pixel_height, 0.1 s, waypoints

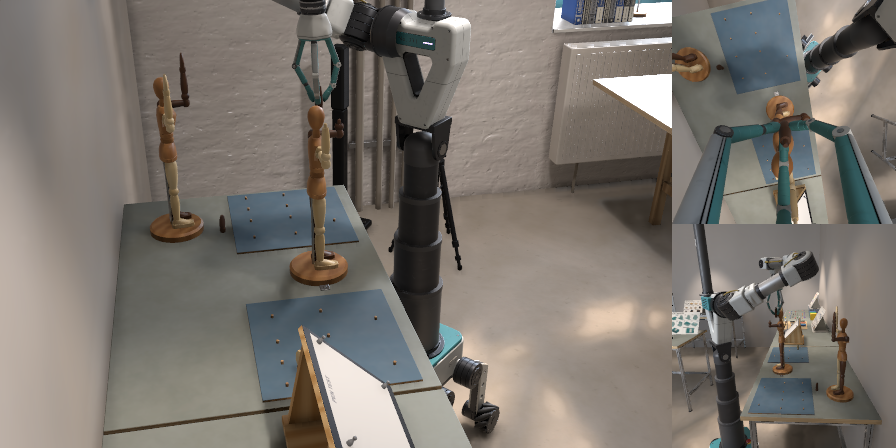R -46 616 1810, 4 100 -2, 86 -4 -51, 14, tips 0 -13 199, 13 7 199, -11 6 199. Base. Camera 1050, 0 47 88, 100 0 0

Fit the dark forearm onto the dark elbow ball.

R335099431501499499486t500513496i484491493m517490492 B500501500
